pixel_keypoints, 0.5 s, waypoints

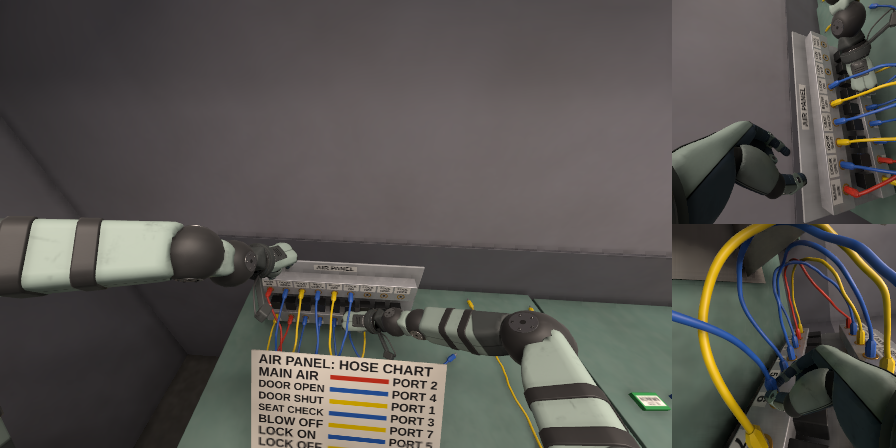R 43 336 739, -10 44 89, -99 -12 -5, 3, tips 14 27 104, 14 47 105, 5 38 53, -8 36 48. L -131 111 533, -28 50 82, -71 47 -53, 17, tips 12 -19 105, 13 -60 105, 5 -36 62, -8 -34 55. Base. Camera 1598, 0 -82 -58

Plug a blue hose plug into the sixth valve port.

R518648501513650500510649501t503532485i506472484m500500500r500500499 L449538500437576497452561504t500500500m500500501r500500499 B500500500
